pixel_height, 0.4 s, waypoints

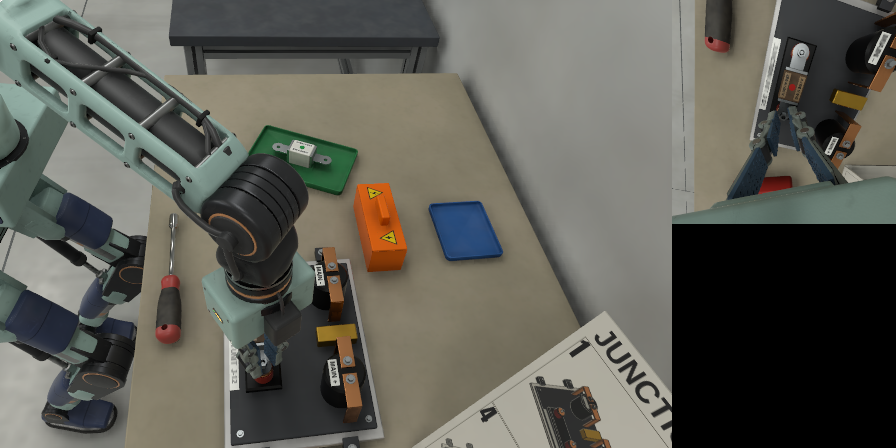R -35 598 273, 0 100 0, 78 0 62, 16. Camera 674, 7 77 63, 100 -9 0

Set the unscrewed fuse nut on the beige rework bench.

R262351087500516500500
